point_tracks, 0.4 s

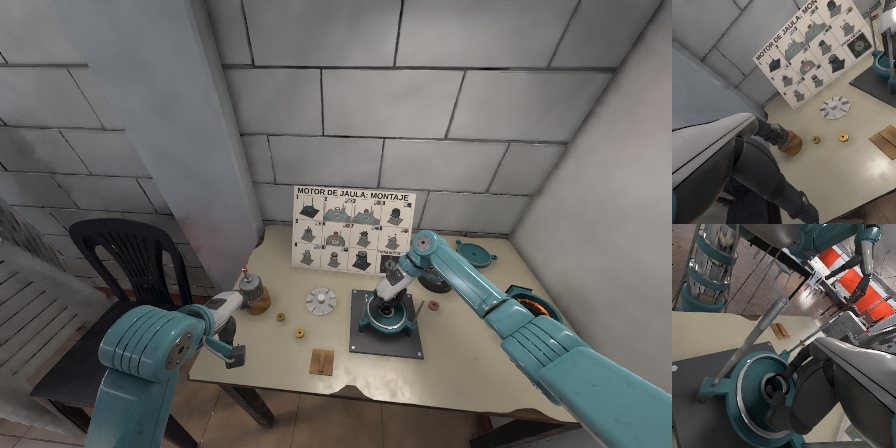R 143 238 642, 0 78 63, -93 22 -28, 14, tips 17 27 106, 17 66 108, 6 45 64. L -202 222 466, 0 78 63, 4 63 -78, 96, tips 15 12 123, 21 -106 124, 4 -106 125. Base. Camera 1431, 0 -78 -63
0: (391.5, 280.0, 0.567)
1: (389.8, 304.1, 0.647)
2: (379.6, 307.9, 0.637)
3: (0.017, 0.027, 0.106)
4: (0.017, 0.066, 0.108)
5: (0.006, 0.045, 0.064)
10: (219.1, 296.8, 0.390)
11: (228.8, 360.4, 0.421)
12: (245.5, 304.1, 0.511)
13: (0.015, 0.012, 0.123)
14: (0.021, -0.106, 0.124)
15: (0.004, -0.106, 0.125)
base: (0.000, 0.000, 0.000)

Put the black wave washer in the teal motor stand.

0: (391.2, 281.1, 0.569)
1: (389.2, 305.0, 0.649)
2: (380.0, 308.5, 0.641)
3: (0.017, 0.029, 0.105)
4: (0.017, 0.062, 0.106)
10: (219.1, 296.8, 0.390)
11: (228.8, 360.4, 0.421)
12: (245.5, 304.2, 0.511)
